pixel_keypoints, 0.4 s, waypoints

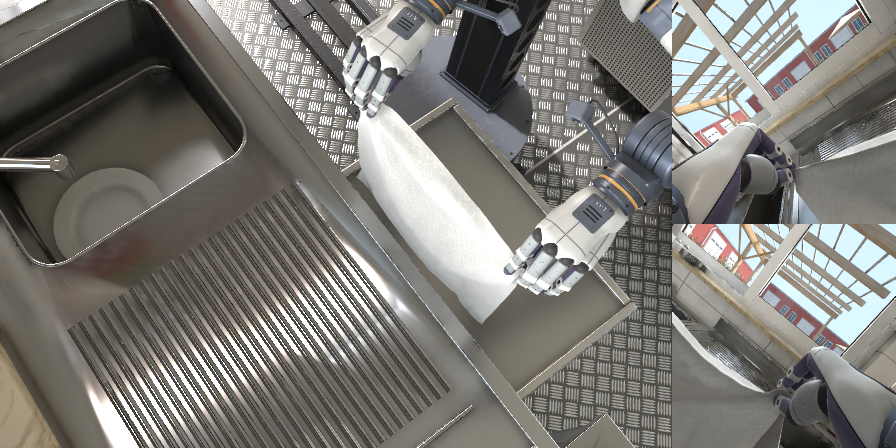R 48 -161 1001, -37 68 64, -52 42 -74, 0, tips 16 39 123, 20 49 125, 5 46 125, -13 47 122, -27 49 109. L 229 57 922, -43 62 66, 61 -34 72, 0, tips 16 -40 126, 23 -50 125, 3 -46 125, -12 -47 122, -28 -49 109. Camera 2056, 2 -34 -94

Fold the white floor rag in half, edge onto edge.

R545245501512351499504357498t503521491i499485493m500494497r500501500l500500500 L711512503655596499648604499t502469486i497515493m502505497r500500500l501500500
